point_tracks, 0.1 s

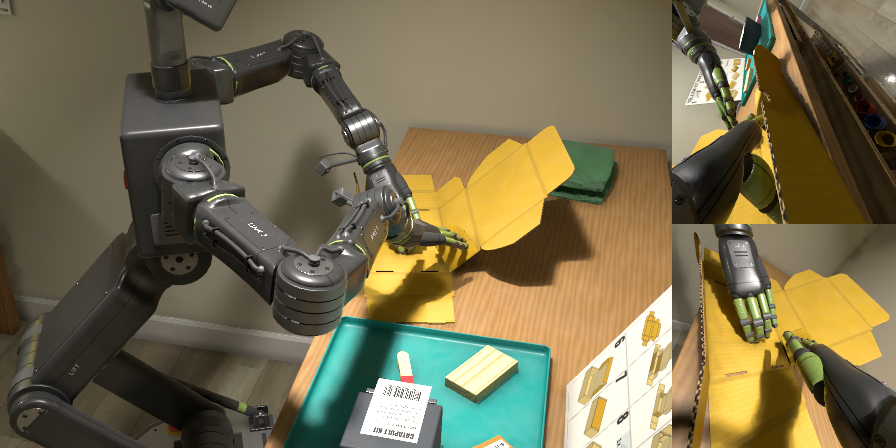R 142 84 1551, 8 82 56, 69 -45 56, 28, tips 55 104 75, 27 141 100, 4 153 102, -18 145 97, -40 124 84. L 135 17 1731, 47 75 47, -6 -50 86, 96, tips 15 36 106, 21 -129 108, 4 -130 108, -13 -130 105, -30 -124 85. Base. Camera 1732, -2 -86 -50
0: (411.7, 214.6, 1.483)
1: (405.0, 276.2, 1.537)
2: (422.2, 263.3, 1.564)
3: (0.055, 0.104, 0.075)
4: (0.027, 0.141, 0.100)
5: (0.004, 0.153, 0.102)
6: (-0.018, 0.145, 0.097)
7: (-0.040, 0.124, 0.084)
10: (375.0, 185.7, 1.675)
11: (398.2, 217.2, 1.781)
12: (405.5, 246.5, 1.681)
13: (0.015, 0.036, 0.106)
14: (0.021, -0.129, 0.108)
15: (0.004, -0.130, 0.108)
16: (-0.013, -0.130, 0.105)
17: (-0.030, -0.124, 0.085)
base: (0.000, 0.000, 0.000)

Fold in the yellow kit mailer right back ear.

0: (413.0, 213.0, 1.491)
1: (405.5, 274.2, 1.545)
2: (423.3, 262.2, 1.571)
4: (0.027, 0.144, 0.096)
6: (-0.018, 0.145, 0.098)
7: (-0.040, 0.125, 0.084)
10: (376.1, 188.9, 1.678)
11: (398.5, 218.2, 1.787)
12: (406.4, 249.3, 1.689)
14: (0.024, -0.118, 0.114)
15: (0.005, -0.130, 0.108)
17: (-0.030, -0.125, 0.083)
